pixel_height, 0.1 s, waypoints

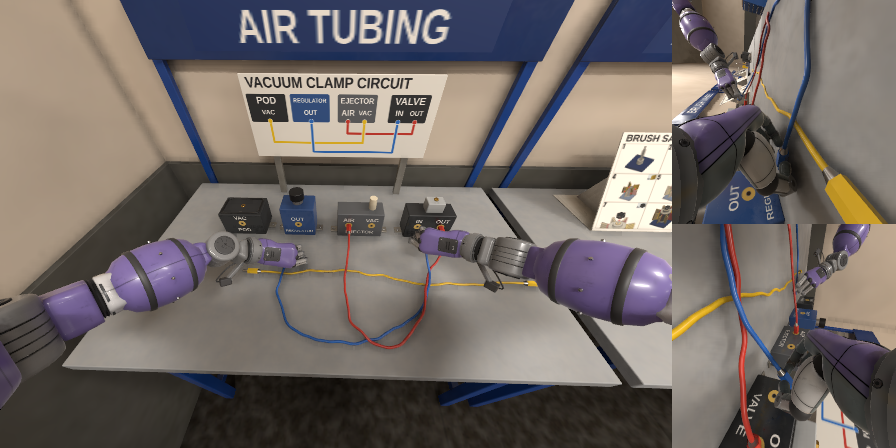R 246 475 422, 2 53 85, -100 0 2, 3, tips 16 34 107, 18 57 109, 7 45 62, -10 43 55. L -126 542 407, 17 71 68, -97 0 24, 14, tips 16 -26 105, 18 -66 106, 6 -44 73, -10 -40 65. Base. Head 2 45. Camera 542, 0 71 70, 100 0 0

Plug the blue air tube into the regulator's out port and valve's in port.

R422235067500500500498t502511494i502490494m500500500r500501500 L293254001500500500503t500501501i499497502m500500501r500500501 B500500500 E501497
